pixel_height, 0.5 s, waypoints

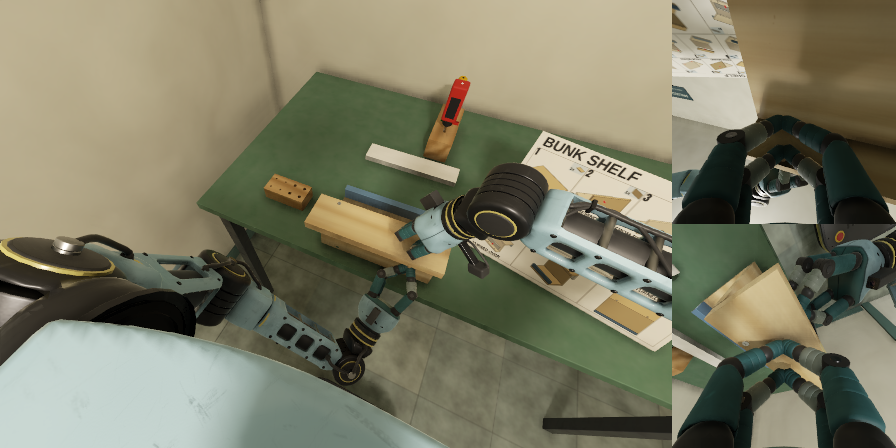R 140 471 283, -25 91 33, -81 0 -59, 0, tips 18 -5 129, 19 3 129, -19 5 130, -19 -4 130. L 142 551 253, 57 -45 69, -77 0 64, 0, tips 19 3 129, 19 -6 131, -19 -4 130, -19 5 130. Base. Head 27 56. Camera 671, 0 83 55, 100 0 0

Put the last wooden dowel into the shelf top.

R412237200501500500500t500533474i500457456m500456454r500544454 L406269119500500500500t500470476i500545454m500543456r500456454 B500500500
